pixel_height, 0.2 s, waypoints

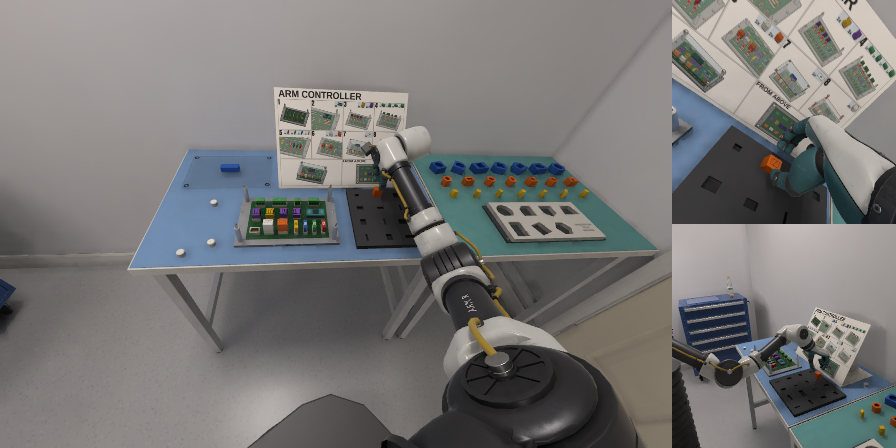R 183 505 662, 0 100 0, -11 0 99, 31, tips 15 24 124, 24 69 125, 6 70 125, -10 40 66, -21 39 60. Base. Head -36 40. Camera 574, 6 73 68, 100 -9 0

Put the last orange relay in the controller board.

R378182065500500500499t500500500i500500500m500500500r500500500l500500500 B500500500
